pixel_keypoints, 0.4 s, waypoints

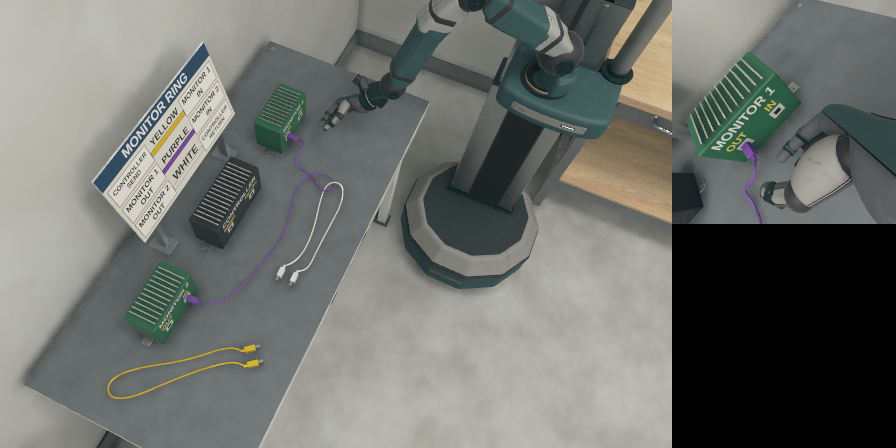R -33 -294 1669, -72 70 7, -30 -39 87, 15, tips 15 26 124, 16 69 126, 7 43 74. Base. Camera 1454, 3 -46 -89

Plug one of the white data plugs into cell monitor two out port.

R518322474499378487492373477t501500500i500500500m500500500 B500500500
